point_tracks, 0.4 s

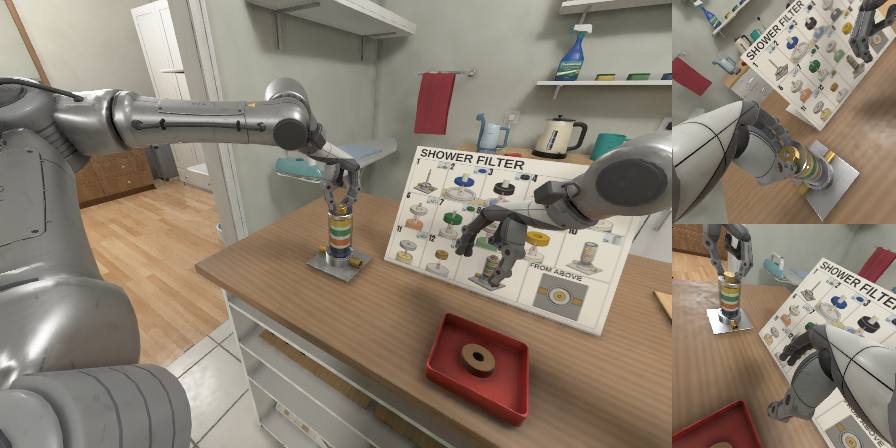R 252 68 462, -26 86 44, -8 -47 88, 68, tips 12 9 134, 26 92 136, 7 93 136, -11 43 71. L 10 -47 593, -1 88 47, -81 27 -53, 22, tips 15 -31 134, 27 -69 135, 6 -69 135, -11 -47 60. Head 35 28. Camera 1282, 0 -88 -47
0: (515.3, 200.5, 0.409)
1: (492.4, 277.6, 0.423)
2: (464.5, 247.6, 0.500)
3: (0.012, 0.009, 0.134)
4: (0.026, 0.092, 0.136)
5: (0.007, 0.093, 0.136)
6: (-0.011, 0.043, 0.071)
10: (340.6, 149.0, 0.536)
11: (331.8, 204.7, 0.582)
12: (346.6, 200.5, 0.604)
13: (0.015, -0.031, 0.134)
14: (0.027, -0.069, 0.135)
15: (0.006, -0.069, 0.135)
16: (-0.011, -0.047, 0.060)
head: (0.619, 0.487)

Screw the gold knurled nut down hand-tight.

0: (515.8, 200.6, 0.409)
1: (492.8, 277.7, 0.423)
2: (464.9, 247.6, 0.500)
3: (0.011, 0.009, 0.134)
4: (0.026, 0.093, 0.136)
5: (0.007, 0.092, 0.136)
6: (-0.011, 0.044, 0.071)
10: (340.3, 149.1, 0.537)
11: (333.8, 201.9, 0.597)
12: (345.6, 203.0, 0.592)
13: (0.017, -0.060, 0.124)
14: (0.024, -0.056, 0.131)
15: (0.006, -0.057, 0.130)
head: (0.616, 0.487)
